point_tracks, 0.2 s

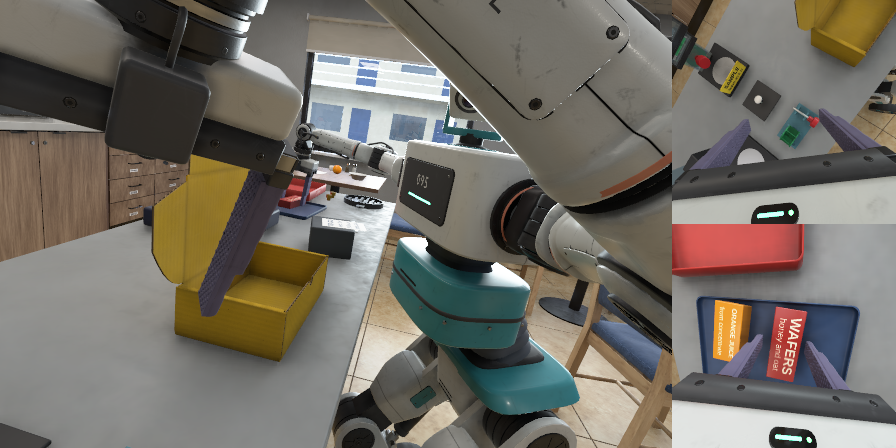R -167 -97 1410, -24 90 36, 89 35 -28, 78. L -150 41 235, -46 78 43, 81 16 57, 128. Base. Camera 319, 14 -96 -25
0: (297.8, 167.9, 1.367)
1: (280.7, 193.6, 1.424)
2: (302.6, 202.0, 1.396)
10: (144.6, 118.2, 0.184)
11: (215.8, 293.2, 0.277)
12: (-63.4, 278.8, 0.193)
base: (0.000, 0.000, 0.000)

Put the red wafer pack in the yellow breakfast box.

0: (297.9, 168.9, 1.369)
1: (280.7, 194.5, 1.426)
2: (302.6, 203.0, 1.398)
10: (144.7, 118.5, 0.183)
11: (215.8, 293.4, 0.277)
12: (-63.4, 279.1, 0.193)
